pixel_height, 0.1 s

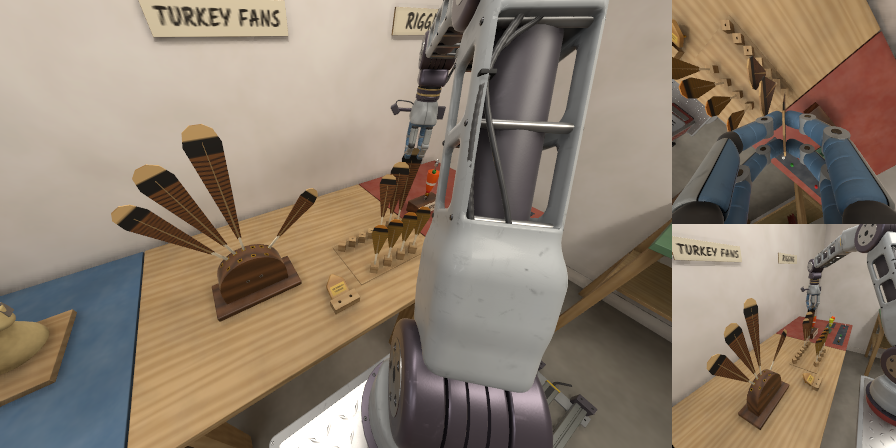R 241 286 667, 0 100 0, 17 0 99, 0, tips 19 -7 147, 18 7 147, -18 8 146, -18 -6 146. Base. Camera 590, 0 65 76, 100 0 0

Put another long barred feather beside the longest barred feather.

R413152305500500500501t500530480i500458468m500461471r500540470
